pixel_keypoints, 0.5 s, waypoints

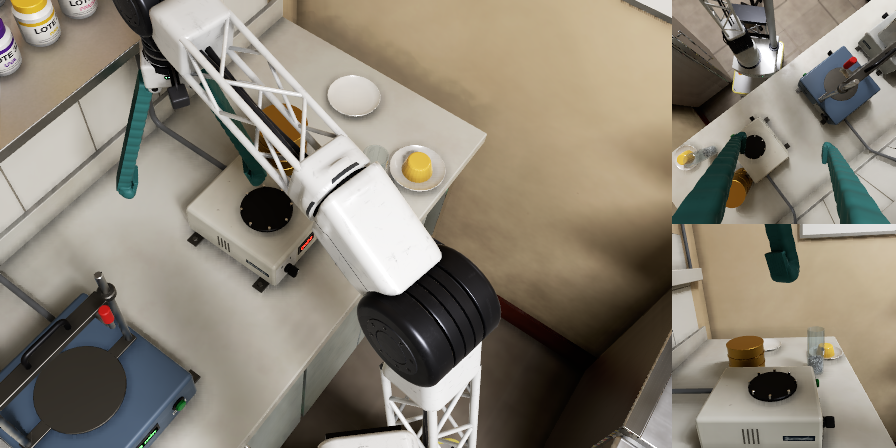R -246 -77 1237, -6 52 85, -98 11 -14, 190. Camera 2250, 6 -52 -85

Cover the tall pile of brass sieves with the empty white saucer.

R410343537469397535355414536
